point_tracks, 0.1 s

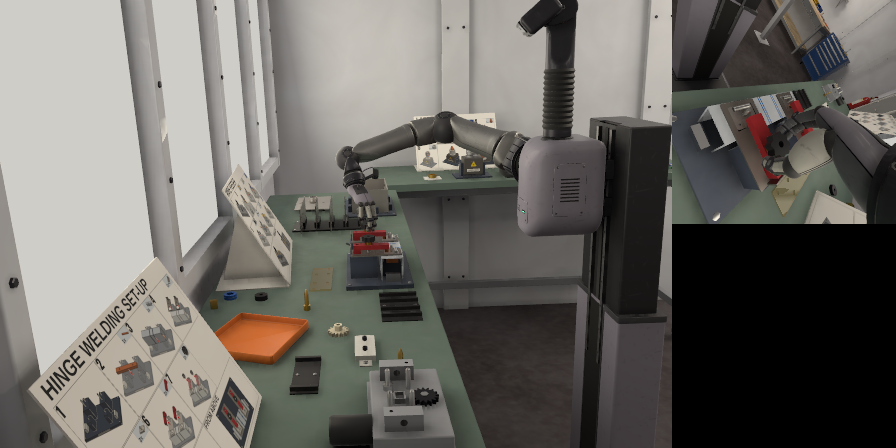R 87 3 1712, 5 97 25, 34 22 -91, 34, tips 12 16 104, 19 62 105, 5 63 105, -8 34 55. Base. Camera 1403, -5 -97 -25
0: (364.7, 181.7, 1.682)
1: (362.4, 222.1, 1.736)
2: (370.0, 226.4, 1.687)
3: (0.012, 0.016, 0.104)
4: (0.019, 0.062, 0.105)
5: (0.005, 0.063, 0.105)
6: (-0.008, 0.034, 0.055)
base: (0.000, 0.000, 0.000)

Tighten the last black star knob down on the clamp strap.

0: (364.6, 181.8, 1.681)
1: (361.0, 222.8, 1.730)
2: (371.6, 225.8, 1.693)
3: (0.012, 0.020, 0.104)
4: (0.019, 0.058, 0.105)
5: (0.005, 0.058, 0.105)
